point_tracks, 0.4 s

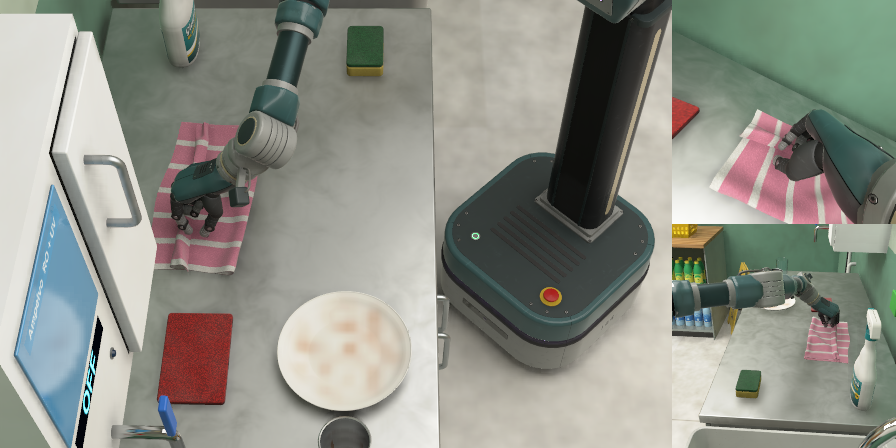R -223 7 1787, -7 70 71, -99 -15 5, 2, tips 15 34 124, 16 59 125, 6 44 74, -10 40 66, -21 39 59. Camera 2352, -3 -56 -83
0: (193.9, 172.4, 1.701)
1: (202.1, 228.6, 1.786)
2: (188.4, 226.5, 1.787)
3: (0.015, 0.034, 0.124)
4: (0.016, 0.059, 0.125)
5: (0.006, 0.044, 0.074)
6: (-0.010, 0.040, 0.066)
7: (-0.021, 0.039, 0.059)

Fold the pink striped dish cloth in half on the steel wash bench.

0: (194.7, 174.6, 1.706)
1: (202.8, 230.6, 1.790)
2: (189.0, 228.4, 1.791)
4: (0.016, 0.060, 0.125)
6: (-0.010, 0.040, 0.065)
7: (-0.021, 0.040, 0.059)
